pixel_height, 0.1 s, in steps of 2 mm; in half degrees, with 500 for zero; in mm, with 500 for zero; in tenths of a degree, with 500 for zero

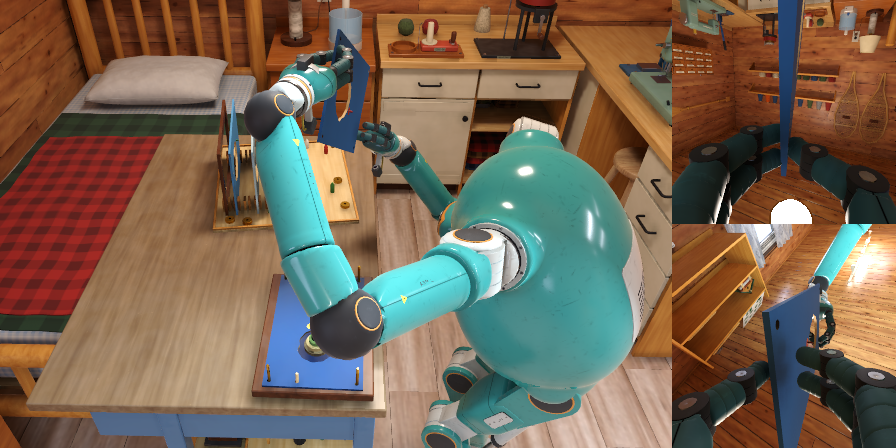R 53 610 1098, -51 -60 -62, 84 -17 -52, 20, tips 0 -19 145, 12 18 147, -12 18 146. L 0 372 920, 38 1 92, -92 0 38, 0, tips 0 9 144, 12 -6 146, -12 -7 146. Base. Camera 1765, 0 62 78, 100 0 0

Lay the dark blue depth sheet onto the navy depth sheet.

R358129577500500500494t500504500i500495500m500496500 L334056697500500500501t500479488i500517492m500521488 B500500500
